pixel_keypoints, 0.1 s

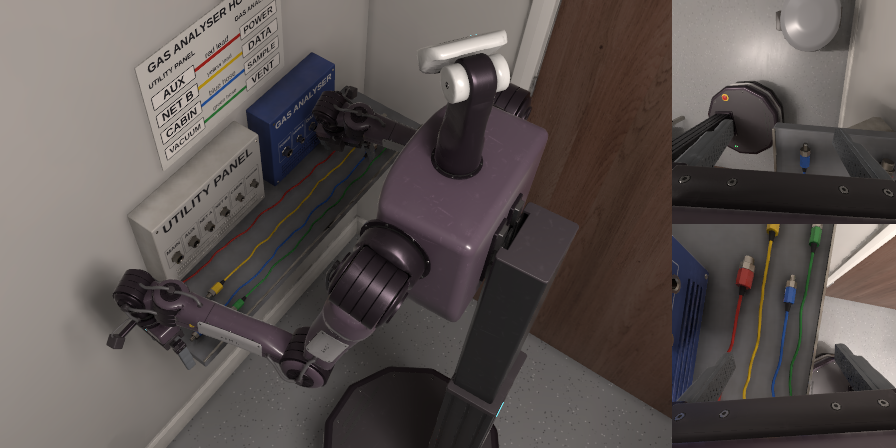R 35 -190 1899, 23 36 90, 92 23 -33, 110. L -347 263 1576, 18 65 74, -72 -42 55, 110. Base. Camera 1531, 1 -58 -81

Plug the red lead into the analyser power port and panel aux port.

R502354500489380500536395500 L316636500318661500355707500 B505492494
